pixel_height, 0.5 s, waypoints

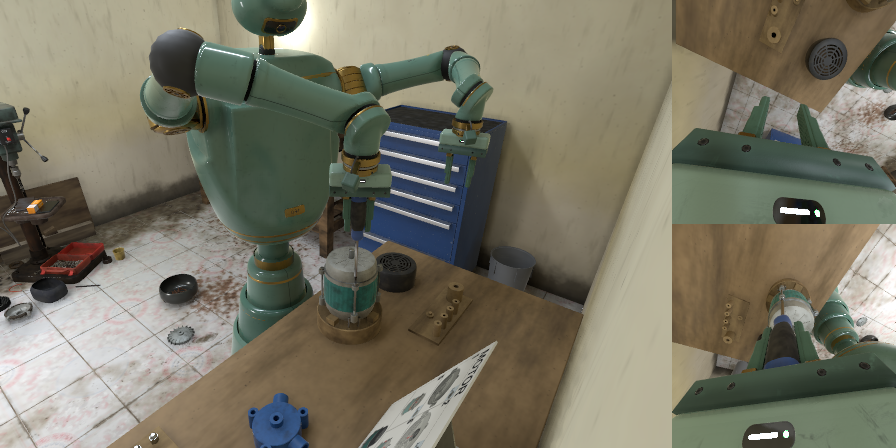R 47 364 686, 0 100 8, -100 0 1, 29. L 313 365 931, 0 100 0, -91 0 41, 40. Base. Camera 676, 1 47 88, 100 -1 0

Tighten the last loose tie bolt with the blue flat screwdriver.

R357223312500364500490 L457179312
